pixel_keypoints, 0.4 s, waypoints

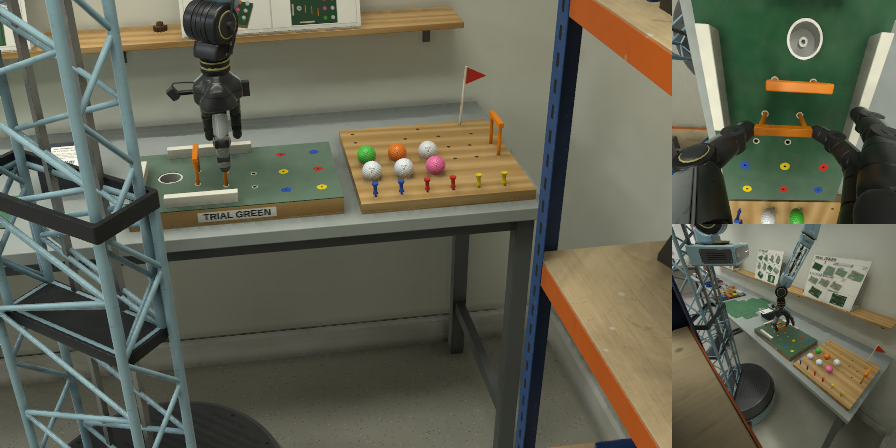R -238 -157 1797, 2 86 51, -13 -51 85, 74, tips 0 -51 176, 30 95 176, 0 46 178, -30 95 176. Base. Camera 832, -3 -87 -50

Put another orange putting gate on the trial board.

R382307499388401497387372500t500498500i500501500m500502500r500500500 B501500500
